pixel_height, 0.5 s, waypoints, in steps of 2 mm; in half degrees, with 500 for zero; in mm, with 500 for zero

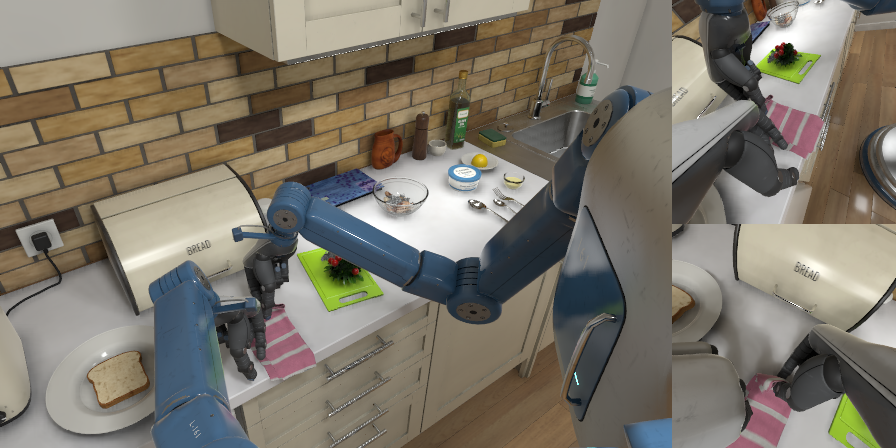R -177 807 806, 3 89 -45, -52 40 75, 0, tips 22 55 175, 24 76 176, 9 64 89, -14 61 80, -31 59 72. L -180 817 669, 19 95 -24, -16 -21 -96, 23, tips 22 -35 177, 22 -98 178, 9 -62 105, -14 -57 94, -30 -56 85. Camera 1765, -1 58 82, 100 2 0

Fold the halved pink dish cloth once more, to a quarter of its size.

R263309478500499500500t502517494i503483493m500500500r499500500l501500500 L257365466500500500501t499500499i500500500m500500500l500501499
